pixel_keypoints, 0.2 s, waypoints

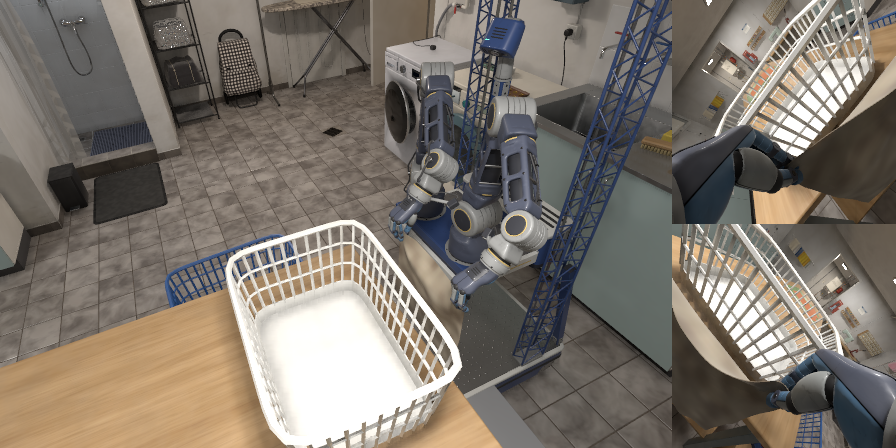R 180 37 1149, -1 80 60, -88 27 -39, 0, tips 12 31 106, 14 41 105, 2 39 106, -11 38 102. L 285 179 966, -2 80 60, 94 -19 29, 0, tips 12 -30 105, 17 -40 105, 4 -41 106, -11 -38 102. Camera 1825, -6 -78 -63

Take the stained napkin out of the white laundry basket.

R568478514t503521492i502489496m501495497r500500500 L632573516t502481493i499508496m500507496r500500500
